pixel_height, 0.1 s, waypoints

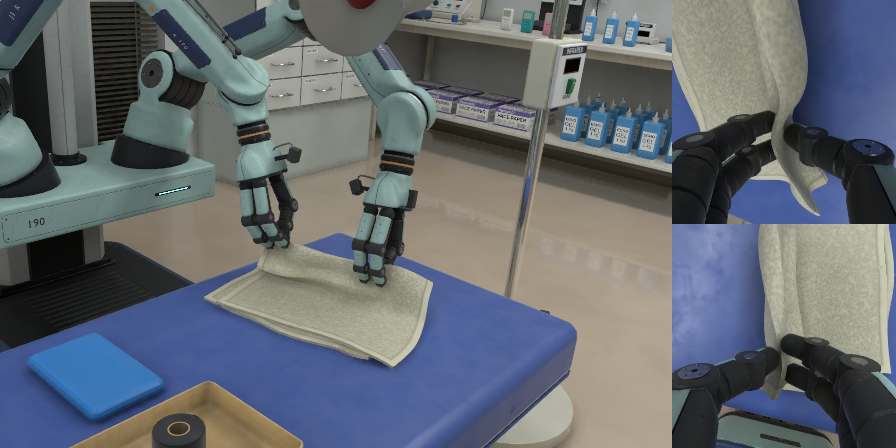R -74 486 1176, 28 94 -21, -49 -5 -87, 1, tips 0 -15 175, 15 6 179, -15 10 176. L 106 507 1089, -11 95 -31, 52 32 80, 2, tips 0 11 175, 15 -14 177, -15 -13 177. Camera 569, 2 36 93, 100 -7 0

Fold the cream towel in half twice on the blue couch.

R272222119496500503499t500524488i500477488m500484493 L373259098485497505499t500477488i500521491m500519491
